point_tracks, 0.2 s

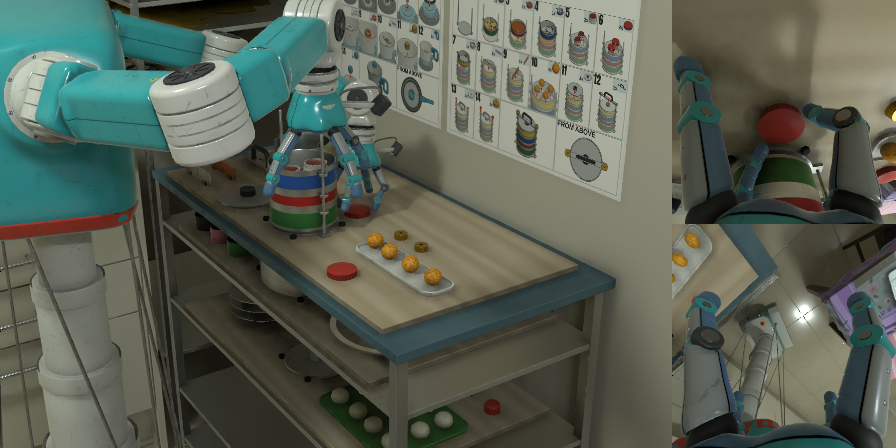R -24 -64 1329, 2 92 39, -78 26 -57, 126, tips 0 -83 117, 83 0 117, 0 83 117, -83 0 117. L 43 -41 1921, -3 97 24, 96 9 -26, 58, tips 0 36 123, 95 0 110, 0 -35 123, -96 0 109. Base. Camera 750, -2 -92 -39
0: (315.2, 93.1, 1.282)
1: (357.8, 165.4, 1.371)
2: (274.9, 189.7, 1.287)
3: (0.000, -0.083, 0.117)
4: (0.083, 0.000, 0.117)
5: (0.000, 0.083, 0.117)
6: (-0.083, 0.000, 0.117)
10: (358.6, 143.4, 1.892)
11: (375.2, 204.2, 1.910)
12: (337.9, 200.8, 1.931)
13: (0.000, 0.036, 0.123)
14: (0.095, 0.000, 0.110)
15: (0.000, -0.035, 0.123)
16: (-0.096, 0.000, 0.109)
base: (0.000, 0.000, 0.000)

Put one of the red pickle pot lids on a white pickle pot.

0: (315.1, 93.1, 1.282)
1: (357.7, 165.4, 1.370)
2: (274.8, 189.7, 1.287)
10: (358.4, 147.7, 1.895)
11: (375.2, 208.4, 1.914)
12: (337.9, 204.9, 1.935)
14: (0.097, 0.000, 0.108)
15: (0.000, -0.036, 0.123)
